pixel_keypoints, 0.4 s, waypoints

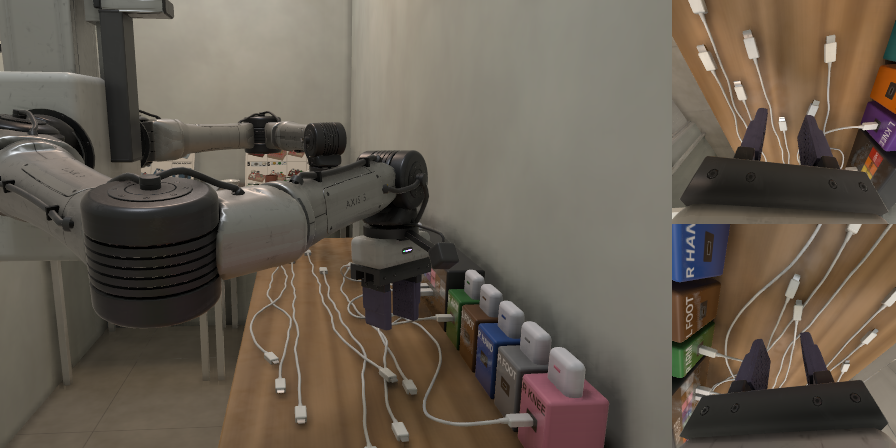R 73 115 686, 3 99 16, -76 13 -64, 40. L -23 -13 1173, 0 97 26, 98 5 -20, 40. Base. Camera 333, 1 -98 -21

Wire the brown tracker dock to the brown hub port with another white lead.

R546511485566642481528656491 L472428553485503560459504543 B500500500
